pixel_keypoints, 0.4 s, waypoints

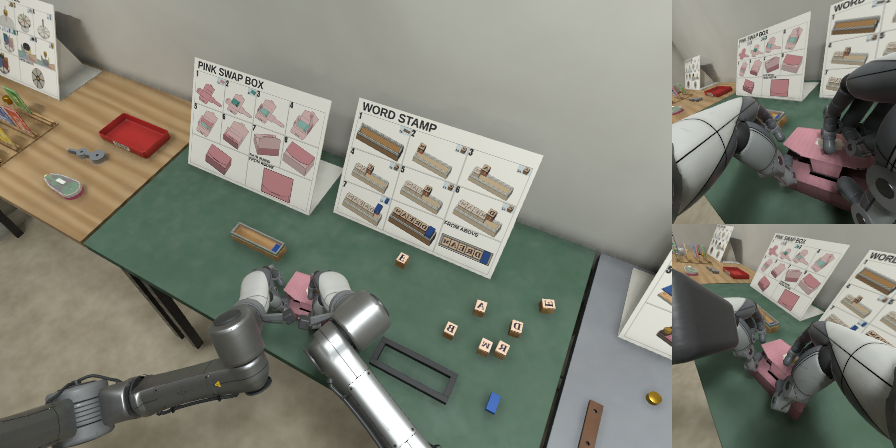R -52 173 941, -36 54 76, -6 -83 56, 14, tips 16 30 122, 18 72 123, 7 47 80, -11 43 71. L -112 151 983, 38 30 88, 31 85 -42, 13, tips 16 -31 122, 18 -72 123, 7 -47 80, -11 -43 71. Base. Camera 918, -6 -61 -79

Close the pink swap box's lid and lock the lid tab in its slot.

R494585503475632504474614500t500500500i500499500m500500499r500500500 L420590506451617504445591508t498510503i500500500m500500500r500500500 B500500500
